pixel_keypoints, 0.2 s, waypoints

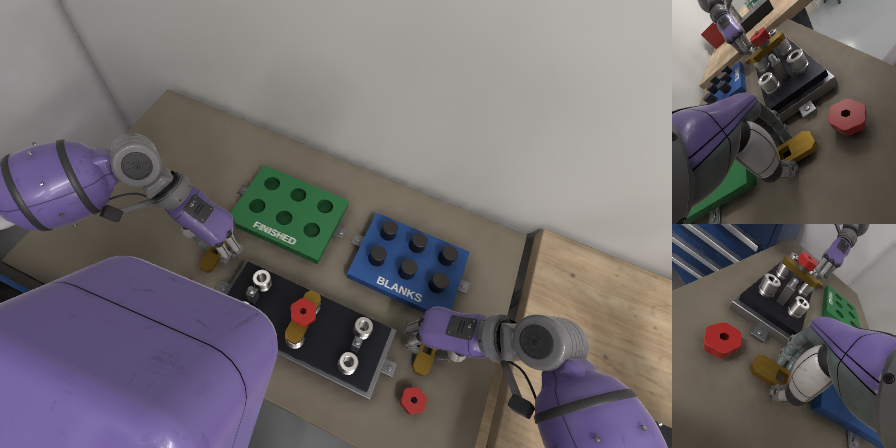R 158 214 689, -7 48 87, -90 -40 15, 24, tips 15 27 124, 24 66 125, 7 66 125, -10 43 56. L -225 48 751, -7 48 88, -91 -39 14, 24, tips 15 -27 124, 24 -66 125, 7 -66 125, -10 -43 56. Camera 709, 7 -48 -87

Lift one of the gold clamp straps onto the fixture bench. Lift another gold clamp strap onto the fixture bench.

R612658501603694501577675501t500499500i500500500m500501500r500499500 L365490502369530502391546501t500501500i500499500m500499500r500501500
